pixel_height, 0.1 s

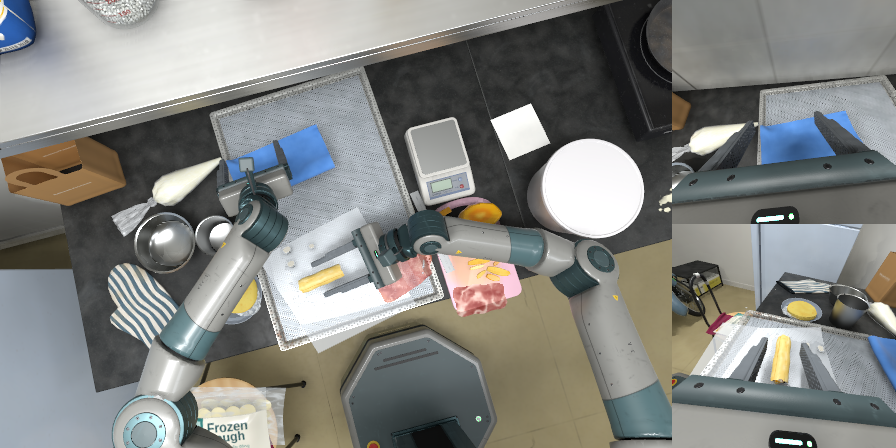R -34 909 -23, -79 50 -35, -40 0 92, 60. L -192 848 237, -24 72 66, 94 0 35, 110. Camera 965, -1 99 11, 100 1 0

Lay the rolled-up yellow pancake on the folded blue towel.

R322277038500500500500 L210179167499508500500
